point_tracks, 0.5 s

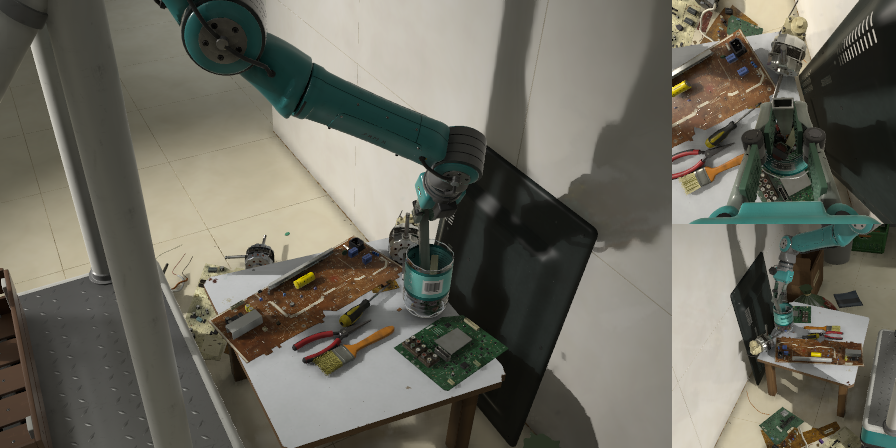R 164 -20 1274, -11 36 93, 97 -14 17, 17. Camera 953, 0 -80 -61
0: (440.4, 185.1, 1.163)
1: (414.6, 213.4, 1.271)
2: (433.7, 210.6, 1.278)

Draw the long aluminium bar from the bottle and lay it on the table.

0: (440.5, 161.6, 1.147)
1: (418.5, 191.8, 1.256)
2: (429.6, 190.2, 1.259)
